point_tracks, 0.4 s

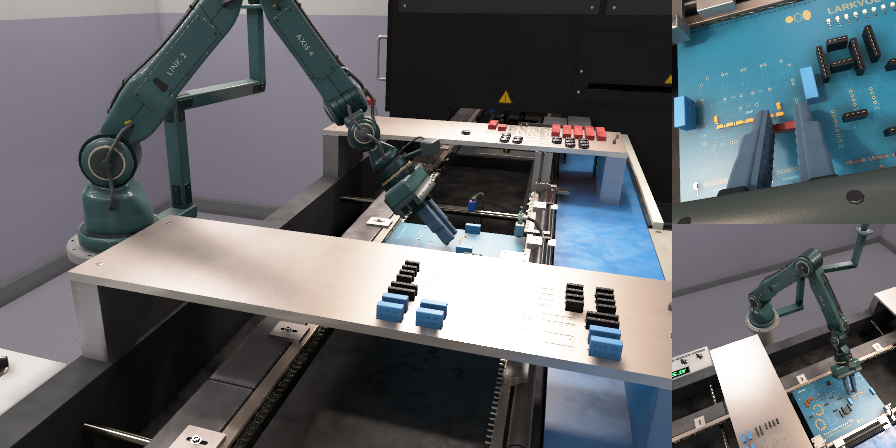R 189 16 1045, 65 76 3, -34 32 -88, 17. Camera 1310, 0 -94 -35
0: (400.6, 178.6, 1.042)
1: (448.2, 228.6, 1.062)
2: (444.3, 235.9, 1.029)

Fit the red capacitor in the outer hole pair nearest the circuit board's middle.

0: (400.9, 180.2, 1.043)
1: (447.2, 231.9, 1.056)
2: (445.1, 236.1, 1.038)
